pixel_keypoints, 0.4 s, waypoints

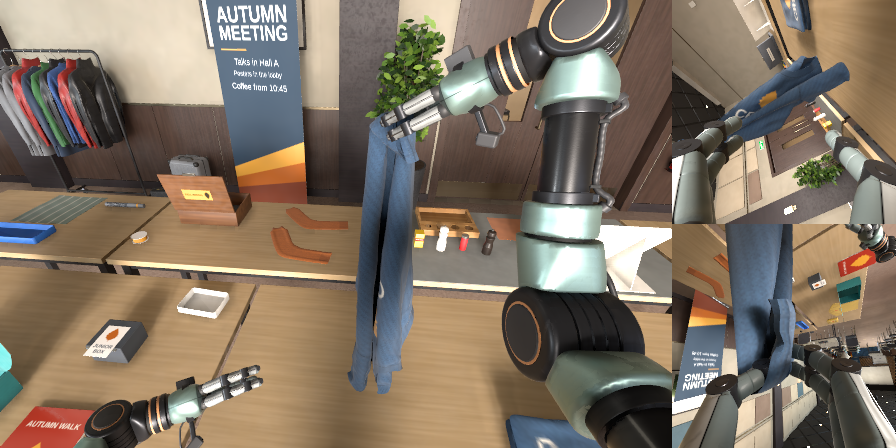R 91 -152 484, -69 20 70, -58 43 -70, 1, tips 0 -7 143, 12 10 145, -12 11 145. L -170 313 632, 90 -18 39, -26 48 83, 91, tips 0 55 146, 12 -54 147, -12 -54 147. Base. Head 6 32. Camera 1700, 0 -85 -53

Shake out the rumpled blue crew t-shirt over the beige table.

R630283543566357538561361545t500520489i500484492m500483492 L351766500414733504416727496t500500500i500500500m500500500 B500500500
